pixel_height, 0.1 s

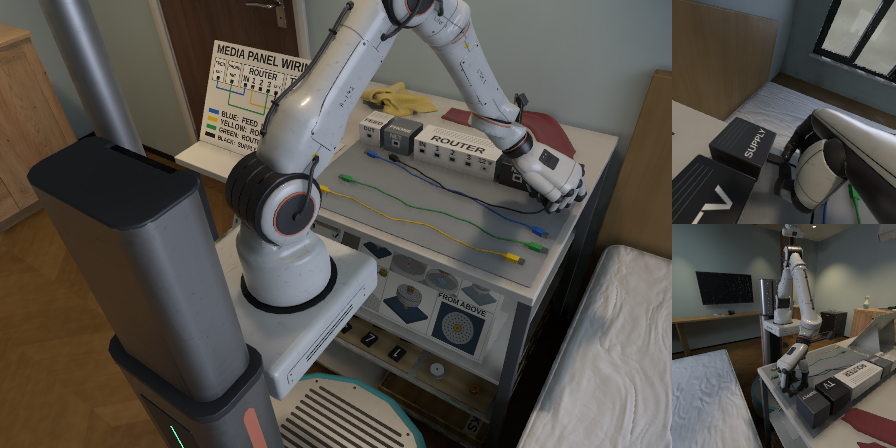R 451 770 945, 18 95 25, 81 0 -59, 0, tips 22 55 153, 26 76 156, 9 64 89, -15 61 79, -31 59 72. Base. Camera 797, -5 65 76, 100 8 0

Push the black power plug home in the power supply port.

R551200028499499500500t505518491i504482489m500500500r499501500l501500500
